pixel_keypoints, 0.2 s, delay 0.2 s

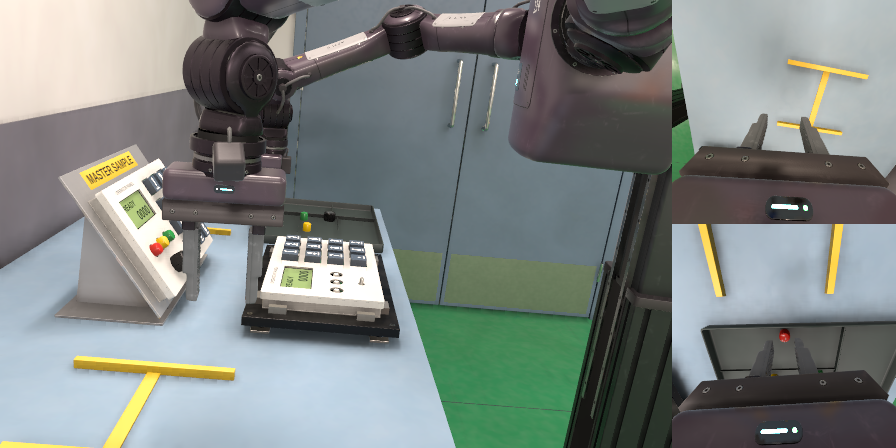R -154 -44 1302, -9 96 27, -7 -28 96, 30. L -114 64 573, -9 96 27, -99 -6 -12, 46. Base. Camera 378, 9 -96 -27

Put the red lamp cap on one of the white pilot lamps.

R433408506429490506431481505 L391418500 B500500500
